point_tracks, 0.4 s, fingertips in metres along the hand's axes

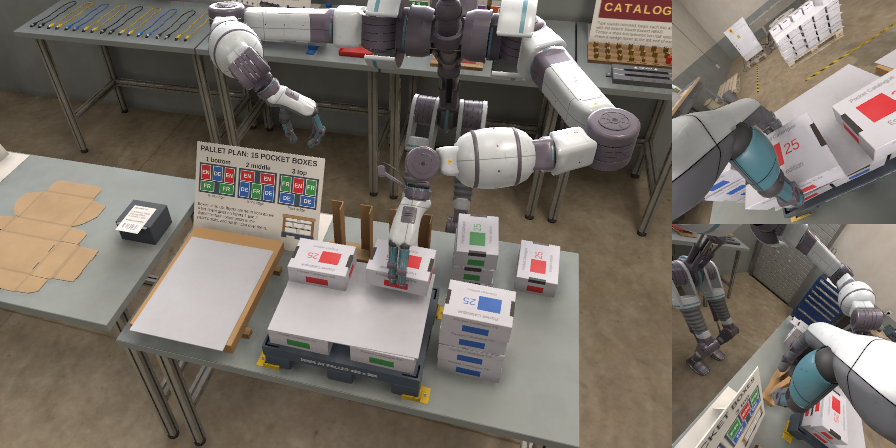R -94 -243 1687, 5 74 67, 99 6 -13, 31, tips 21 32 153, 30 83 155, 6 84 154. L 163 91 1503, 4 73 68, 26 -67 70, 105, tips 21 4 153, 30 -121 155, 6 -123 155. Base. Camera 2035, -5 -74 -67
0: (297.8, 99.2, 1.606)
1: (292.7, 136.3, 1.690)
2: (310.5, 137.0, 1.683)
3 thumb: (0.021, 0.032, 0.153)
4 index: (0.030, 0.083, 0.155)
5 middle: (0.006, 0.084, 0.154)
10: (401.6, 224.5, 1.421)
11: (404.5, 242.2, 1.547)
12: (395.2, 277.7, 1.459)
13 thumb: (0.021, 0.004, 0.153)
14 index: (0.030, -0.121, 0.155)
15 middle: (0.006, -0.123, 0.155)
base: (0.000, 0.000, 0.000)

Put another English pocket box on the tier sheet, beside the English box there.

0: (298.1, 98.5, 1.607)
1: (293.1, 135.8, 1.690)
2: (310.7, 136.4, 1.683)
3 thumb: (0.022, 0.032, 0.153)
4 index: (0.030, 0.084, 0.155)
5 middle: (0.006, 0.083, 0.155)
10: (399.7, 230.2, 1.432)
11: (401.8, 249.6, 1.552)
12: (394.6, 280.8, 1.474)
13 thumb: (0.022, -0.034, 0.153)
14 index: (0.030, -0.097, 0.157)
15 middle: (0.006, -0.110, 0.154)
